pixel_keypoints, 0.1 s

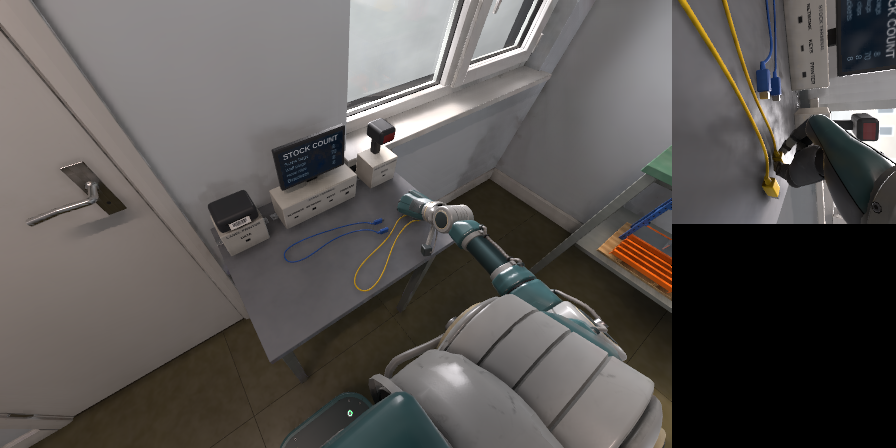R 242 -45 869, 25 -1 97, -87 -43 22, 1, tips 14 35 124, 16 58 125, 6 44 66, -10 40 59, -21 40 53. Base. Head -33 52. Camera 673, 0 -61 -79

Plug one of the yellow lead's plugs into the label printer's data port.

R572473489572477492570475489t503512496i502488496m500500497r500501499l500501498 B500500500
